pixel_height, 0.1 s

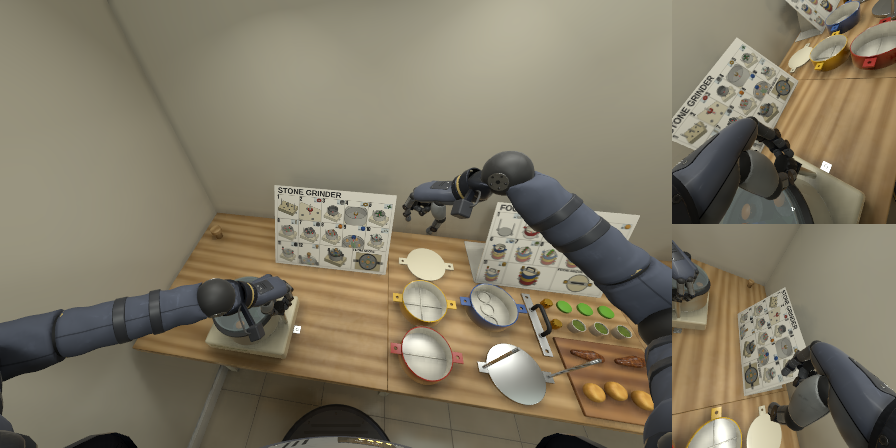R 200 454 402, 0 100 0, -71 0 70, 27, tips 14 18 124, 15 75 126, 6 44 74, -10 40 66, -22 39 60. L -150 656 278, 0 100 -1, -70 0 -72, 17, tips 14 -30 124, 24 -60 125, 6 -65 125, -10 -43 56, -22 -42 51. Base. Head 0 49. Camera 830, 0 75 66, 100 0 0

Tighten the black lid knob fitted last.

R418222377500500500501t499499500i500500500m500500500r500500500l500500499 L279306175500501500487t500498499i500500500m500501500r500500500l501500500 B500500500 E499500
